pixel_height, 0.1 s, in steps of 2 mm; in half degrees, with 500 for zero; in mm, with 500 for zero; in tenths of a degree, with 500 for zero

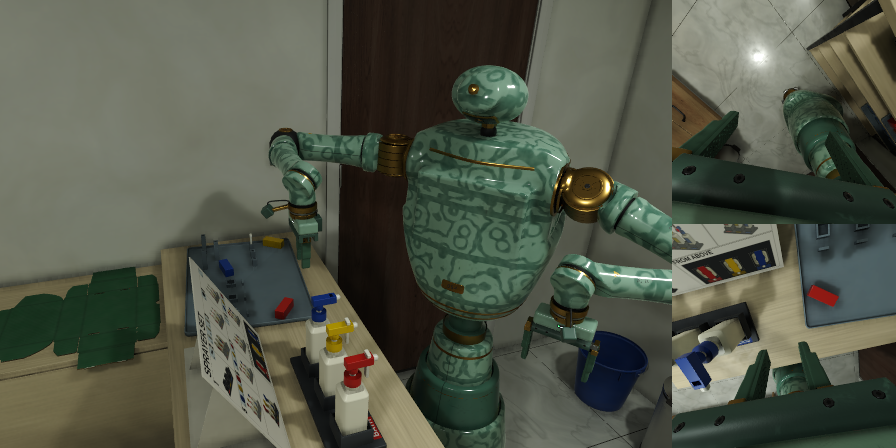R -73 613 1099, 0 100 -1, -31 1 95, 37. L 468 703 827, 0 100 0, -82 0 58, 110. Base. Camera 1694, 1 42 91, 100 -1 0

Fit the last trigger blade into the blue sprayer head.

R294253534501501500500 L553362496500500500500 B500500500
